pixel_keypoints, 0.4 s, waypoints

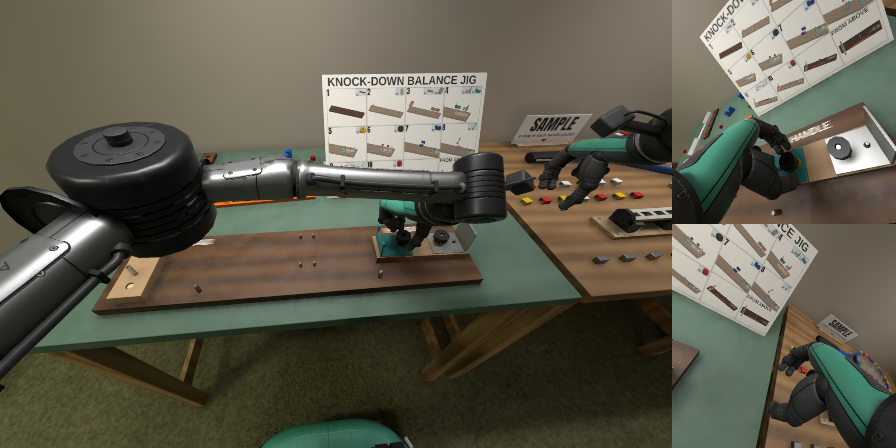R 427 -60 465, -1 70 72, 12 -71 69, 46, tips 15 16 124, 24 78 126, 7 77 125, -10 40 66, -21 39 59. L 135 22 478, -1 69 72, 32 69 -65, 36, tips 15 -21 125, 24 -72 126, 7 -72 125, -10 -41 66, -21 -39 59. Base. Head -5 38. Camera 433, 1 -69 -72

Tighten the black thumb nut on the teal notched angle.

R769363500729470495709436504t500500500i500500500m500500500r500500500l500500500 L583443501573527511561505491t500490499i499509499m500506499r500500500l500500500 B500500500
